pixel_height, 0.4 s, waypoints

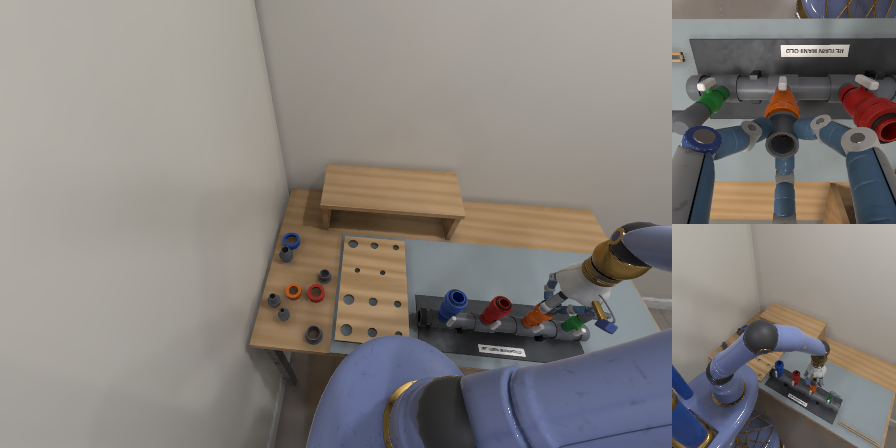R 504 648 271, 1 100 1, -81 0 59, 21, tips 0 -20 145, 15 9 145, -16 10 145. Base. Camera 842, 0 79 62, 100 0 0

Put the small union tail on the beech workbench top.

R554302200500500500485t500518491i480488488m521485486 B500500500
